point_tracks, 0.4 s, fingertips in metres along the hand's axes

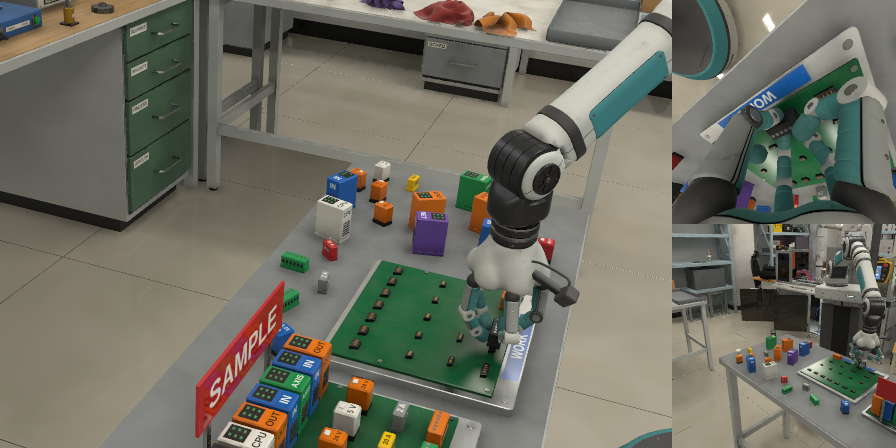R 218 142 1180, -3 84 54, -95 -20 26, 19, tips 0 -15 148, 26 -8 109, 11 16 147, -11 15 147, -25 -8 108. Base. Camera 685, 8 -89 -46
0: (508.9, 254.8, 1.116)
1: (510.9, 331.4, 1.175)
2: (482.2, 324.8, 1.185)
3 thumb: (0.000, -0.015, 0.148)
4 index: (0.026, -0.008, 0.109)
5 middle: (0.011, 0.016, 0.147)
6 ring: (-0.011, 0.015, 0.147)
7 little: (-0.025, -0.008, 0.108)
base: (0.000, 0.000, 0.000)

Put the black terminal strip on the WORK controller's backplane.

0: (504.8, 260.0, 1.121)
1: (503.5, 335.1, 1.181)
2: (485.9, 331.3, 1.188)
3 thumb: (0.000, -0.010, 0.145)
4 index: (0.026, -0.009, 0.109)
5 middle: (0.009, 0.012, 0.146)
6 ring: (-0.009, 0.011, 0.146)
7 little: (-0.026, -0.008, 0.109)
